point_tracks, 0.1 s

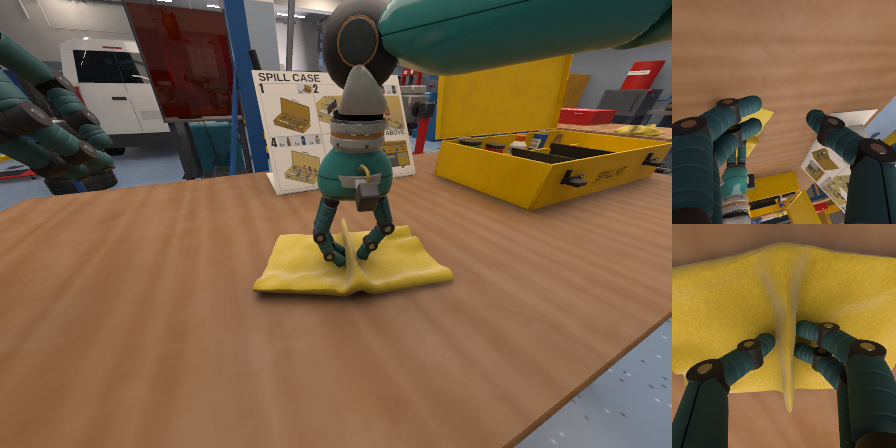R 23 39 327, 0 86 51, -99 6 -11, 16, tips 0 -17 146, 12 18 146, -12 15 146. L -244 -76 220, 20 60 77, -46 -64 62, 40, tips 0 29 146, 12 -28 147, -12 -28 147. Base. Head -8 30. Camera 1066, 0 -87 -50
0: (354.5, 169.0, 0.266)
1: (363.0, 249.0, 0.329)
2: (338.4, 250.9, 0.325)
3: (0.000, -0.017, 0.146)
4: (0.012, 0.018, 0.146)
5: (-0.012, 0.015, 0.146)
10: (-137.7, -38.2, 0.127)
11: (93.3, 133.4, 0.238)
12: (79.2, 159.8, 0.201)
13: (0.000, 0.029, 0.146)
14: (0.012, -0.028, 0.147)
15: (-0.012, -0.028, 0.147)
base: (0.000, 0.000, 0.000)
head: (-0.138, 0.525)

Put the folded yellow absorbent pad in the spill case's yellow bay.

0: (354.6, 171.6, 0.266)
1: (360.1, 251.2, 0.329)
2: (341.4, 252.8, 0.326)
3: (0.000, -0.012, 0.146)
4: (0.012, 0.014, 0.146)
5: (-0.012, 0.010, 0.146)
10: (-136.7, -37.8, 0.127)
11: (93.6, 133.3, 0.239)
12: (79.5, 159.9, 0.201)
13: (0.000, 0.029, 0.145)
15: (-0.012, -0.029, 0.147)
head: (-0.136, 0.523)
